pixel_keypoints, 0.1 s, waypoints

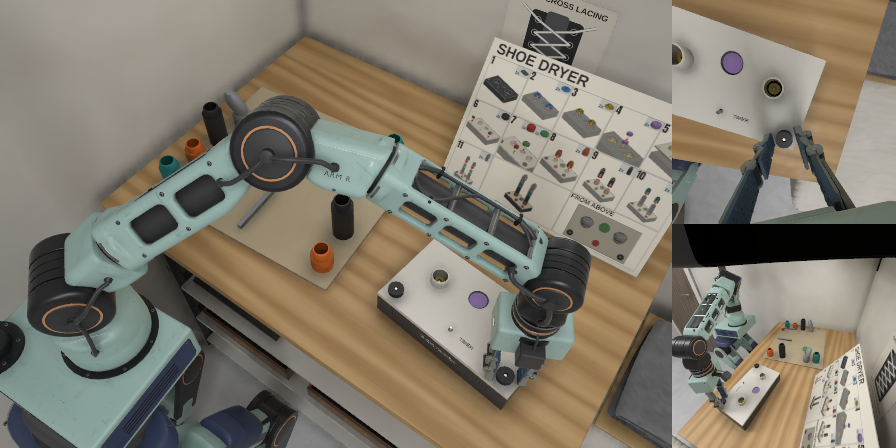R 263 225 892, 3 59 81, 98 14 -14, 36. Base. Camera 1746, -4 -59 -81

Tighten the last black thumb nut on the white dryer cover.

R687667499651719495687715504 B500500500
